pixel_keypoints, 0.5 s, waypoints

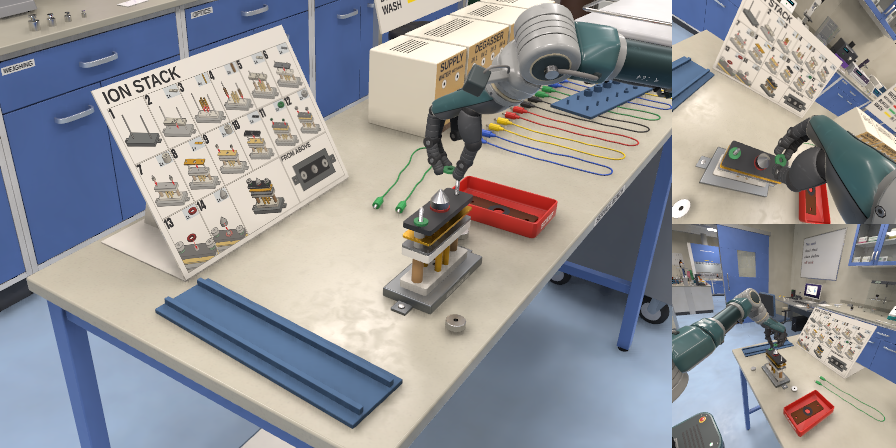R 157 -78 1036, -3 86 52, -68 -40 62, 11, tips 15 33 124, 24 59 125, 6 60 125, -10 42 56, -22 42 51. Base. Camera 636, 0 -87 -50

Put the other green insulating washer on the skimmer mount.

R633298546628420548615414539t501509497i499494498m500495498r500500500l501499501 B500500500
